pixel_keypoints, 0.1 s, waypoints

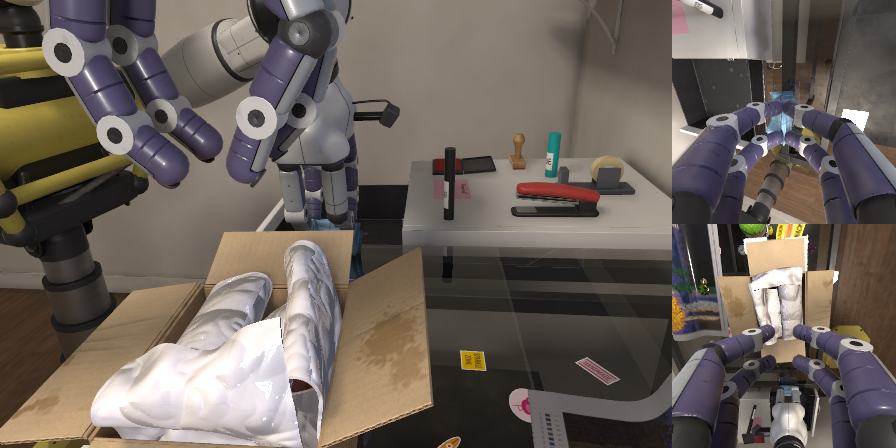R -80 -59 337, 7 91 40, -98 0 19, 28, tips 30 -27 235, 29 27 234, -29 27 234, -29 -27 235. L -11 -11 757, 11 73 68, -15 69 -71, 0, tips 29 9 235, 29 -14 234, -29 -13 235, -29 12 235. Camera 1125, -7 -91 -40

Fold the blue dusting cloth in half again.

R353112502423373499353377502t500500500i500501500m500501500r500500500 L472461434485557445487538449t500476488i500534483m500534482r500465481
